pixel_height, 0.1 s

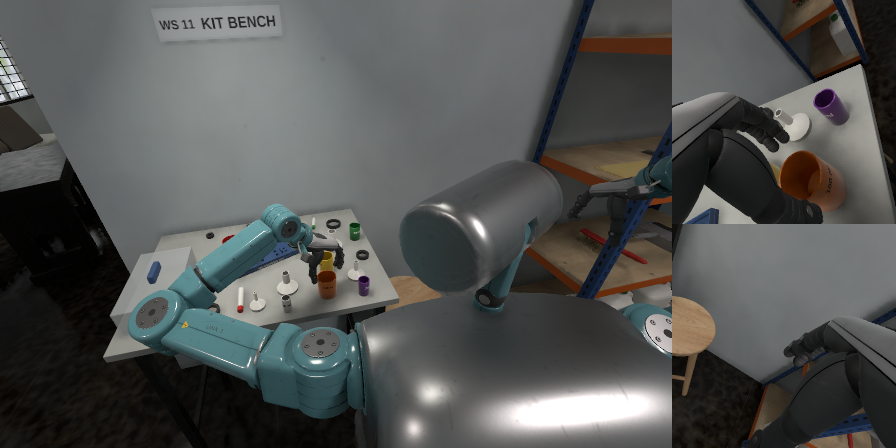R 570 393 573, 0 100 0, -7 0 100, 96, tips 15 -12 123, 21 106 124, 4 106 125. L -47 534 610, 0 100 -1, -72 0 -69, 69, tips 15 -5 124, 21 -89 126, 4 -89 125. Base. Camera 616, -2 53 85, 100 4 0

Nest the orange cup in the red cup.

R592225223 L326274068500500500501t500501500i500500500m500500500 B500500500
